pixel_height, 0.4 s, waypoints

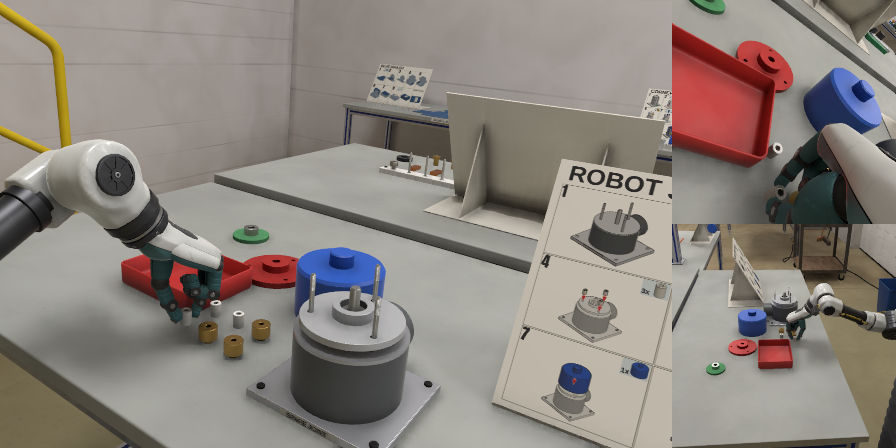R -169 356 631, 0 100 0, 79 0 62, 3, tips 15 33 124, 16 58 125, 7 44 70, -10 41 62, -22 40 56. Base. Camera 387, 3 33 94, 100 -8 0

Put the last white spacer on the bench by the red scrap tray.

R185310029500500500497t500504499i501494498m500500495r500500496l500502497 B500500500
